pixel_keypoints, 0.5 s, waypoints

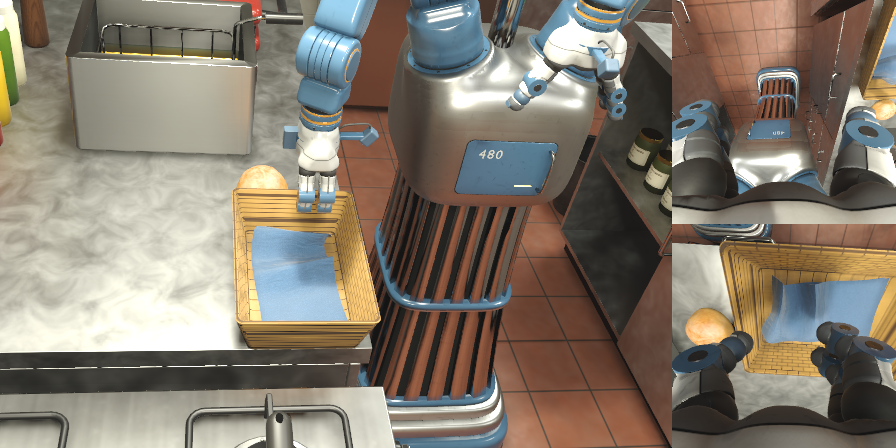R -38 -61 1150, -13 75 65, 12 66 -74, 58, tips 0 -41 116, 15 40 118, -15 40 117. L 324 -174 1054, -12 77 63, -98 -2 -17, 115, tips 0 72 116, 15 -71 117, -15 -71 117. Camera 825, 12 -77 -63

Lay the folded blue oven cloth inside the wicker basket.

R480362500474425509481490496t500488500i500512500m500512500 L757194500
